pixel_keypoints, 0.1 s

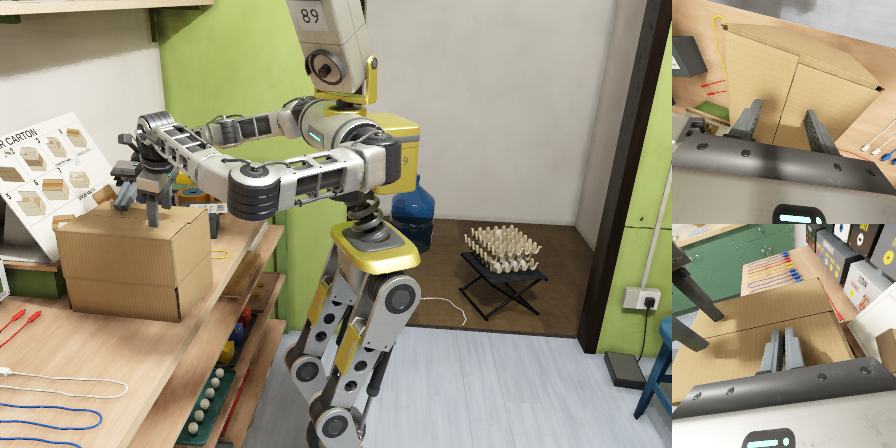R -494 -45 1290, -16 76 -63, -98 -8 15, 6. L -386 -25 1227, -16 78 60, -15 58 -80, 59. Base. Camera 675, 1 -92 -38

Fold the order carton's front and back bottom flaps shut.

R306417501293473501281472502 L326415510315501499332473506 B500500500
